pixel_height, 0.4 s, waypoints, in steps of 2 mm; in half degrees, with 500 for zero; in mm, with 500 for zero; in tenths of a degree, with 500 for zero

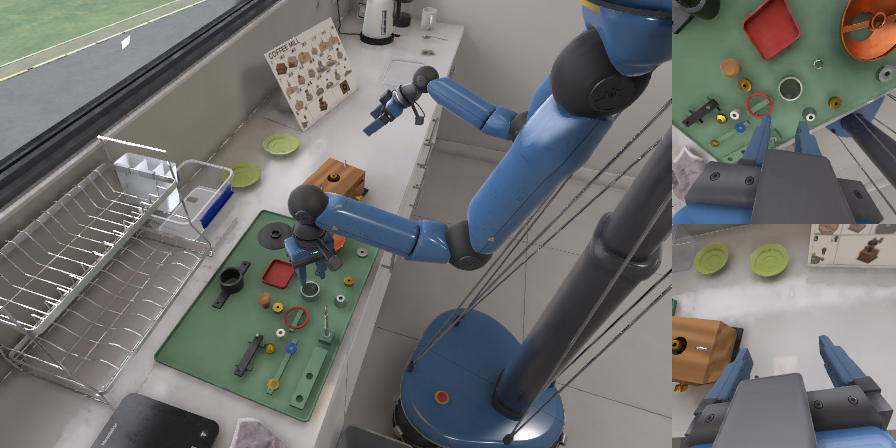R 123 735 1181, -63 75 18, 27 0 96, 94. L -50 760 580, 0 100 1, 90 0 43, 36. Base. Camera 1737, 1 71 70, 100 -1 0

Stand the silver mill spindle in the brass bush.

R371121501 L325315477499501500500 B500500500
